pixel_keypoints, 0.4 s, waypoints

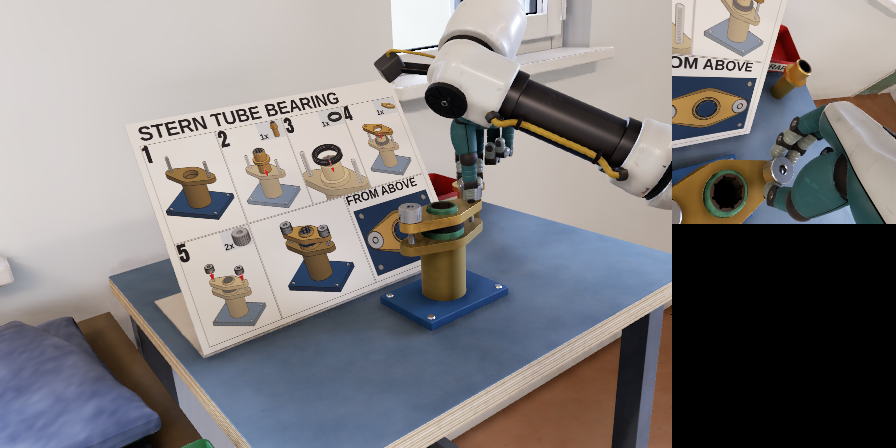R 175 -48 777, 9 93 35, 20 -36 91, 23, tips 15 28 125, 24 66 126, 6 66 126, -10 40 66, -21 39 59. Base. Camera 383, -9 -93 -34

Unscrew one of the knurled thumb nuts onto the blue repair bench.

R631306501633449512631440491t501516496i498491497m500492497r500500497l501500497 B500500500
